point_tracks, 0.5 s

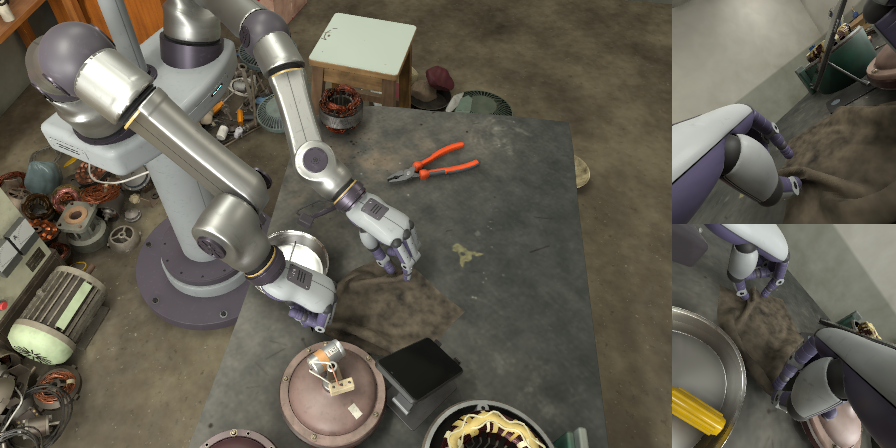R -42 165 871, -3 72 69, 99 11 -8, 0, tips 17 43 136, 23 58 137, 6 33 83, -11 29 75. L 117 83 944, 37 75 55, -72 -14 68, 8, tips 18 -29 137, 24 -71 138, 6 -37 99, -11 -30 88. Camera 833, -1 -61 -79
0: (309.6, 274.0, 0.788)
1: (304.5, 319.3, 0.872)
2: (316.0, 320.7, 0.870)
3: (0.017, 0.043, 0.136)
4: (0.023, 0.058, 0.137)
5: (0.006, 0.033, 0.083)
6: (-0.011, 0.029, 0.075)
10: (377.8, 219.0, 0.878)
11: (392.5, 266.4, 0.954)
12: (404.8, 269.5, 0.935)
13: (0.018, -0.029, 0.137)
14: (0.024, -0.071, 0.138)
15: (0.006, -0.037, 0.099)
16: (-0.011, -0.030, 0.088)

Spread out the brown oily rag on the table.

0: (309.7, 274.0, 0.788)
1: (304.5, 319.2, 0.872)
2: (316.1, 320.7, 0.870)
3: (0.017, 0.047, 0.135)
4: (0.023, 0.055, 0.136)
5: (0.005, 0.033, 0.085)
10: (380.5, 212.9, 0.888)
11: (388.6, 258.6, 0.970)
12: (399.8, 262.9, 0.954)
13: (0.017, -0.031, 0.136)
14: (0.025, -0.071, 0.138)
15: (0.005, -0.037, 0.099)
16: (-0.011, -0.031, 0.088)
